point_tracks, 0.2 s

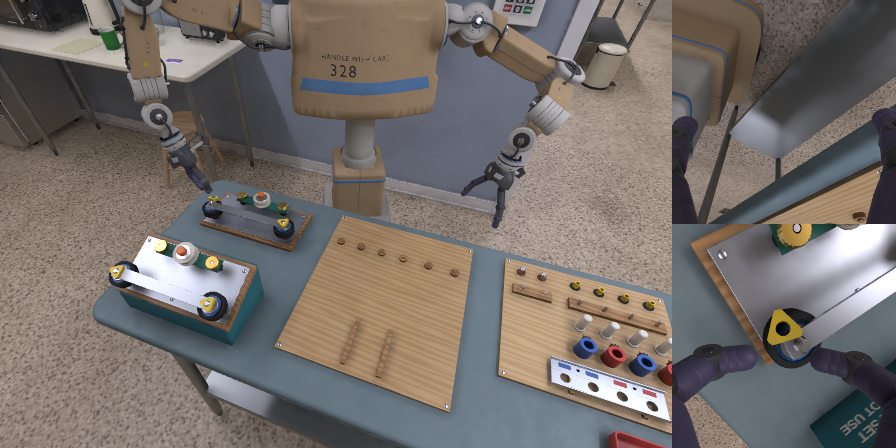R -372 -93 1045, 35 77 53, 60 26 -76, 35, tips 0 -26 130, 0 25 131. L 430 -50 1088, -24 75 62, 37 66 -65, 126, tips 0 75 146, 0 -74 147. Base. Camera 1653, 0 -70 -71
0: (181.9, 154.5, 0.981)
1: (202.7, 189.0, 1.066)
2: (209.0, 192.6, 1.024)
3: (0.000, -0.026, 0.130)
4: (0.000, 0.025, 0.131)
10: (499.3, 172.8, 1.014)
11: (494.5, 222.3, 1.041)
12: (463.8, 191.4, 1.136)
13: (0.000, 0.075, 0.146)
14: (0.000, -0.074, 0.147)
base: (0.000, 0.000, 0.000)

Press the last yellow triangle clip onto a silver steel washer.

0: (185.8, 153.0, 0.980)
1: (202.4, 188.7, 1.065)
2: (210.9, 192.0, 1.028)
10: (499.3, 172.9, 1.014)
11: (494.5, 222.3, 1.041)
12: (463.8, 191.4, 1.136)
